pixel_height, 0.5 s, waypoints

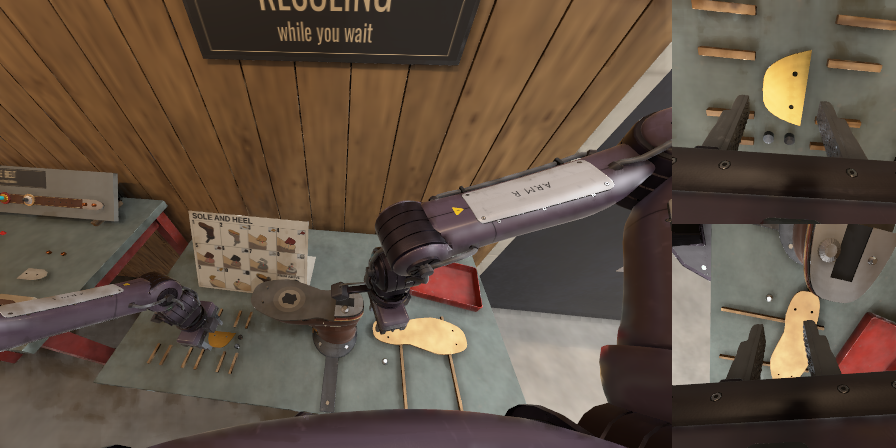R 92 504 185, 0 100 0, -19 0 98, 34. L -382 745 220, 0 100 0, 10 0 100, 62. Base. Camera 801, 0 74 68, 100 0 0

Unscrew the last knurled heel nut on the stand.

R345302296500572500500 L212333056500500499500 B500500500
